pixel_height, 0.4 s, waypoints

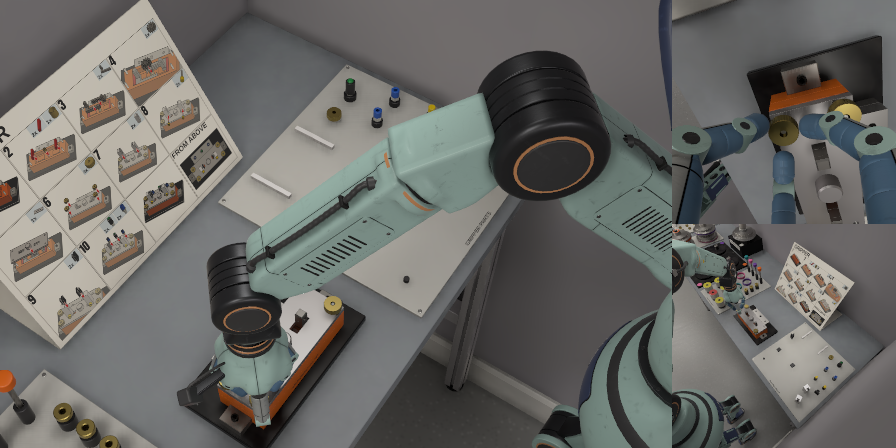R -95 1071 506, 0 100 0, -19 0 98, 27, tips 0 -22 147, 18 11 146, -19 11 146. Base. Camera 1153, 0 81 58, 100 0 0

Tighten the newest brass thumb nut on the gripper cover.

R257393082500397500499t500501500i500500500m500500500 B500500500
